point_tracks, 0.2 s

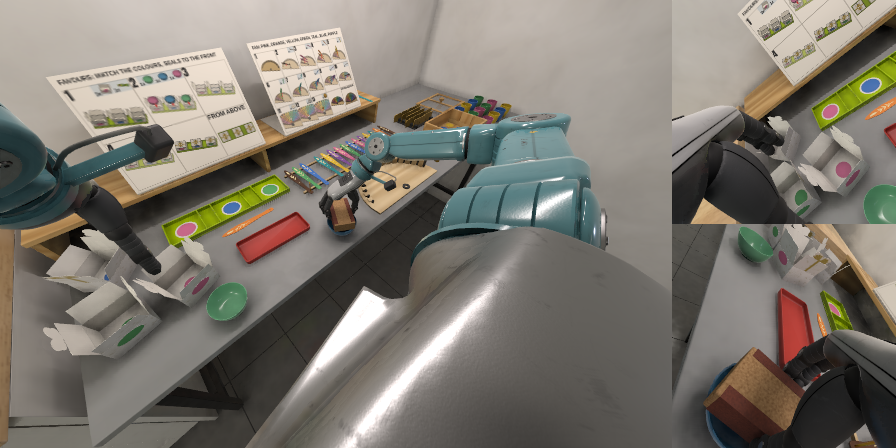R 14 -34 681, -1 65 76, -98 15 -14, 56, tips 14 10 124, 21 81 125, 4 81 125. L -270 23 293, 0 65 76, 80 46 -39, 96, tips 15 12 123, 21 -106 124, 4 -106 125. Base. Head -53 49. Camera 1357, 0 -65 -76
0: (340.4, 180.3, 0.591)
1: (351.6, 210.0, 0.687)
2: (327.2, 213.6, 0.676)
3: (0.014, 0.010, 0.124)
4: (0.021, 0.081, 0.125)
5: (0.004, 0.081, 0.125)
10: (36.0, 162.1, 0.202)
11: (149.7, 264.1, 0.271)
12: (110.7, 220.7, 0.316)
13: (0.015, 0.012, 0.123)
14: (0.021, -0.106, 0.124)
15: (0.004, -0.106, 0.125)
base: (0.000, 0.000, 0.000)
head: (-0.925, 0.860)

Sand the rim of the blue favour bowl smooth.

0: (341.2, 181.3, 0.590)
1: (349.9, 211.3, 0.684)
2: (330.3, 214.2, 0.676)
3: (0.016, 0.039, 0.119)
4: (0.020, 0.063, 0.122)
5: (0.004, 0.070, 0.123)
10: (36.4, 162.1, 0.202)
11: (150.0, 264.2, 0.270)
12: (111.0, 220.8, 0.316)
